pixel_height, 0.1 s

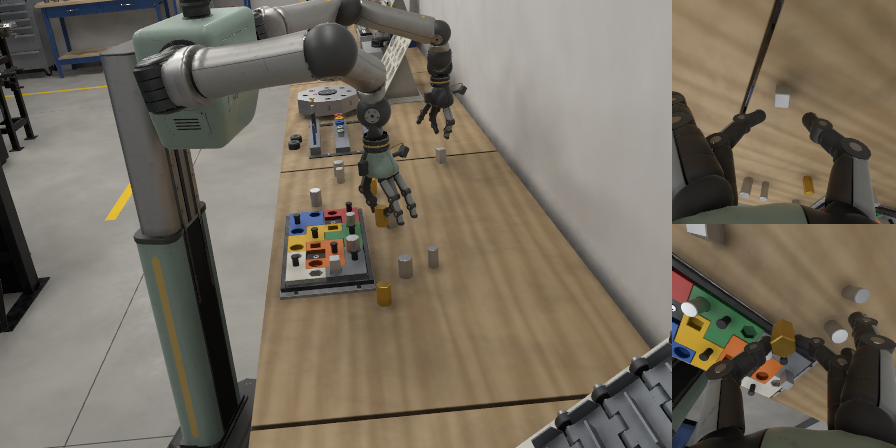R 46 645 1441, 1 100 0, 70 -1 -71, 20, tips 0 -21 144, 23 78 145, 0 17 146, -23 78 145. L 270 667 2041, 0 100 0, 39 0 -92, 42, tips 0 31 145, 23 -103 129, 0 -29 146, -23 -103 129. Base. Camera 772, -4 42 90, 100 9 0

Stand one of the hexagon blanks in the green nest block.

R367206127500487501485t500525489i500500500m500465481r500501500 L440130105500500500501t500501500i500500500m500499500r500500500 B500500500
